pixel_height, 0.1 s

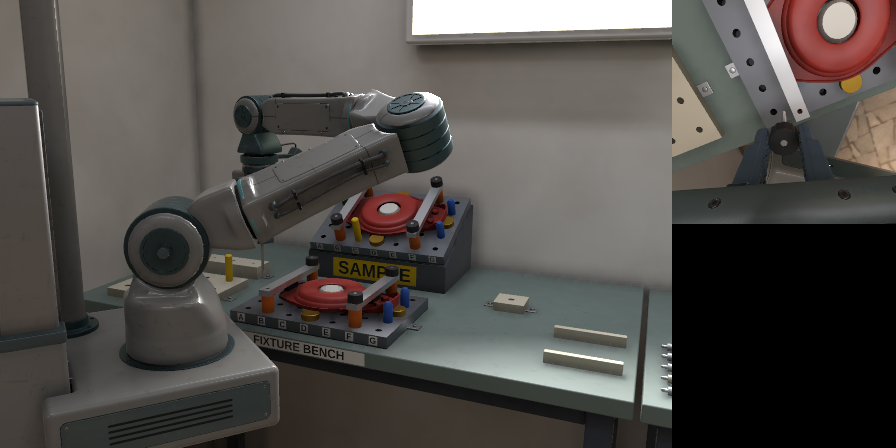R -140 290 1218, 0 100 0, 73 0 -69, 27. Base. Camera 455, 0 22 98, 100 0 0

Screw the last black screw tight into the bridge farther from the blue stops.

R266242156499481501474 B500500500
